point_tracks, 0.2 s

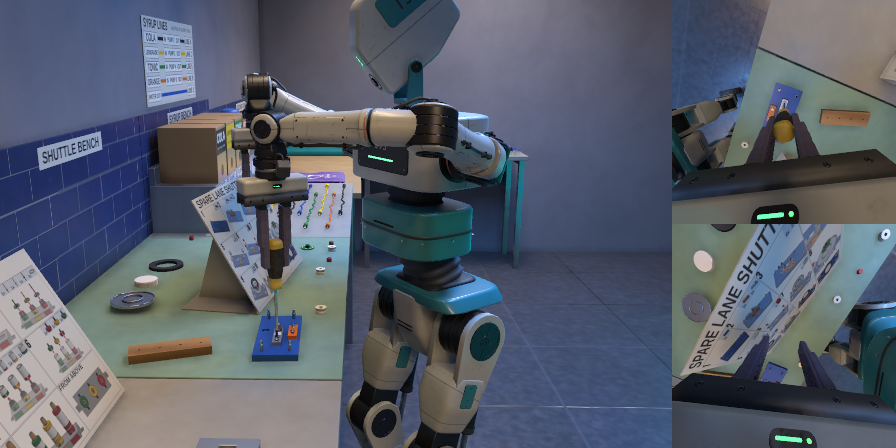R -181 -68 1571, 1 97 24, 96 -7 27, 54. L -119 71 1260, 1 97 25, -88 12 -45, 29. Base. Camera 565, -1 -97 -24
0: (258.9, 145.9, 1.543)
1: (245.5, 196.2, 1.561)
2: (275.7, 194.3, 1.581)
10: (272.0, 199.4, 1.230)
11: (262.4, 261.4, 1.249)
12: (285.4, 257.7, 1.271)
base: (0.000, 0.000, 0.000)

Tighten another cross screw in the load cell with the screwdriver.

0: (259.0, 146.0, 1.543)
1: (245.6, 196.3, 1.561)
2: (275.8, 194.4, 1.581)
10: (271.8, 199.4, 1.231)
11: (270.5, 260.8, 1.253)
12: (276.9, 258.2, 1.269)
